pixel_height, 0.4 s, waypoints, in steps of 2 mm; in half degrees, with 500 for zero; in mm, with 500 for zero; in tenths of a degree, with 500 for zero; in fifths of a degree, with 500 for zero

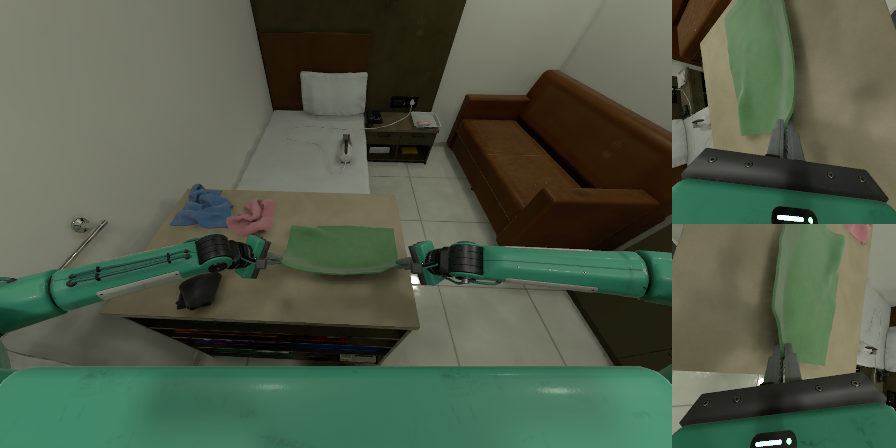R 201 611 350, -46 78 42, -31 -58 75, 4. L -184 612 367, 49 78 39, -38 59 -71, 3. Base. Head 0 50. Camera 1506, 0 77 64, 100 0 0

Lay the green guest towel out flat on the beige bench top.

R400295421518491489502 L274291421518508509497 B500500500
